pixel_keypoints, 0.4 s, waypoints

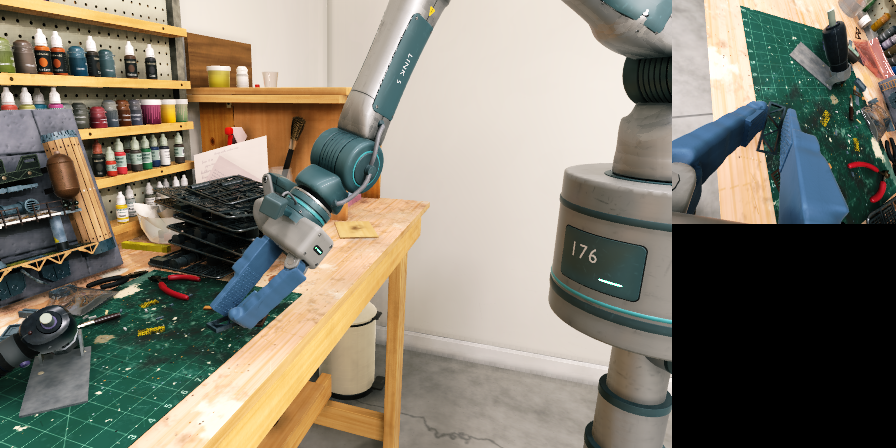R -138 105 603, -62 77 -17, -66 -39 64, 22. Camera 316, 0 -97 -26

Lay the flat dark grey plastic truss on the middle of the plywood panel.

R496463659460568688448554680
